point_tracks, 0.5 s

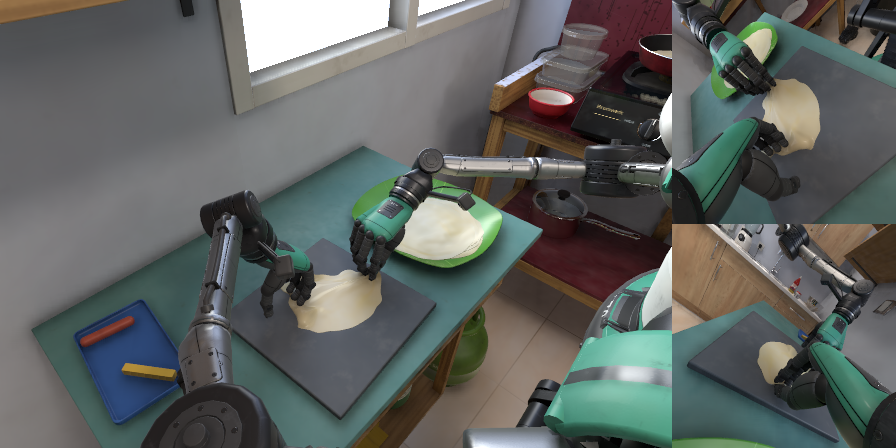R 68 87 799, -25 89 39, -63 16 -76, 0, tips 15 40 124, 21 53 126, 4 52 126, -13 47 121, -28 49 109. L -87 135 733, -18 84 51, -74 23 -64, 47, tips 15 -16 125, 21 -78 125, 4 -78 125, -12 -79 122, -28 -80 109. Base. Camera 611, 0 -76 -65
0: (391.3, 211.8, 0.752)
1: (374.9, 268.6, 0.806)
2: (368.8, 271.2, 0.791)
3: (0.015, 0.040, 0.124)
4: (0.021, 0.053, 0.126)
5: (0.004, 0.052, 0.126)
6: (-0.013, 0.047, 0.121)
7: (-0.028, 0.049, 0.109)
10: (292.7, 245.0, 0.672)
11: (267.0, 309.6, 0.712)
12: (299.0, 296.0, 0.754)
13: (0.015, -0.016, 0.125)
14: (0.021, -0.078, 0.125)
15: (0.004, -0.078, 0.125)
16: (-0.012, -0.079, 0.122)
17: (-0.028, -0.080, 0.109)
base: (0.000, 0.000, 0.000)

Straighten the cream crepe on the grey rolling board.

0: (390.9, 212.0, 0.752)
1: (374.6, 268.8, 0.807)
2: (368.5, 271.4, 0.792)
3: (0.016, 0.048, 0.122)
4: (0.021, 0.047, 0.124)
5: (0.004, 0.051, 0.125)
6: (-0.012, 0.047, 0.121)
10: (285.0, 248.5, 0.669)
11: (259.3, 313.4, 0.708)
12: (291.9, 299.7, 0.751)
14: (0.021, -0.077, 0.125)
